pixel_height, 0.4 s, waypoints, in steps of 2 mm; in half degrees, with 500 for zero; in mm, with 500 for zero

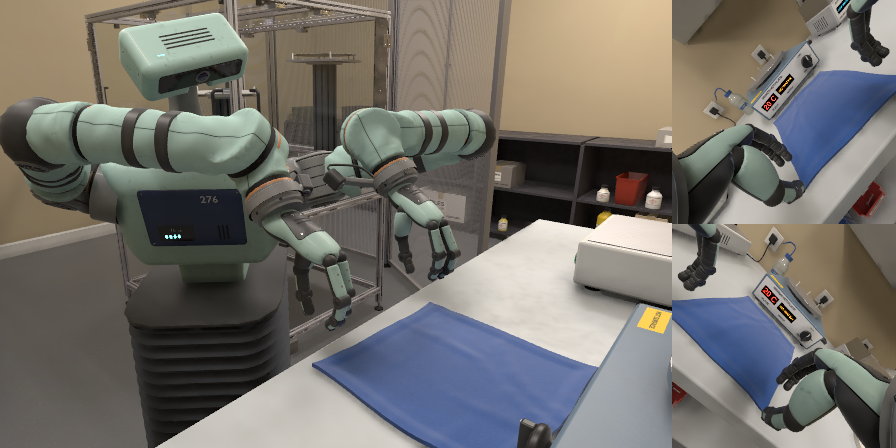R -16 242 467, 5 100 -6, 68 -8 -73, 32, tips 13 17 104, 18 61 105, 3 62 105. L 115 243 590, 6 100 -6, -68 8 73, 28, tips 13 -20 104, 18 -59 105, 4 -62 105. Camera 1181, 0 29 96, 100 0 0

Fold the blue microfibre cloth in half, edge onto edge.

R322311470499499499502t500499500i500502500m500500501 L421267470500500499505t499504501i500497501m500500501
